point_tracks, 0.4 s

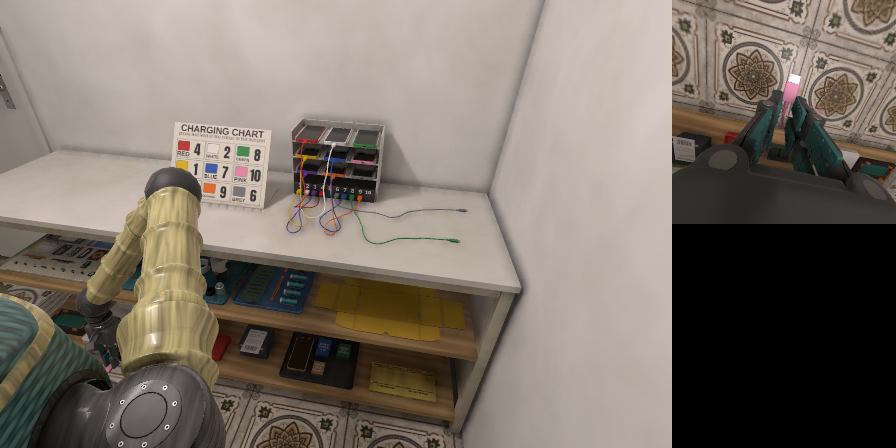R -696 421 1123, -5 88 48, -97 -14 17, 15. Base. Camera 1392, 3 -84 -54
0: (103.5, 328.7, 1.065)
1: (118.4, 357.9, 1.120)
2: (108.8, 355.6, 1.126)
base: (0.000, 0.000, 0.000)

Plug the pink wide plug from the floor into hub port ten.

0: (93.8, 302.7, 1.001)
1: (110.0, 334.0, 1.059)
2: (101.5, 333.8, 1.059)
